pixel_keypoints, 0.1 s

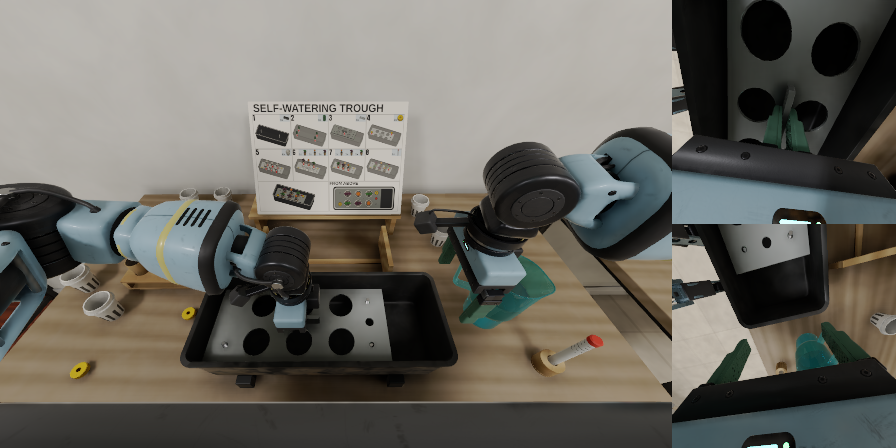R 203 103 411, 0 70 72, 0 -72 70, 99. L -75 195 501, 0 70 72, 0 -72 70, 8. Base. Head 0 46. Camera 1408, 0 -70 -72

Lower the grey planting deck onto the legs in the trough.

R650520500 L456598509463634502462649512 B500500500
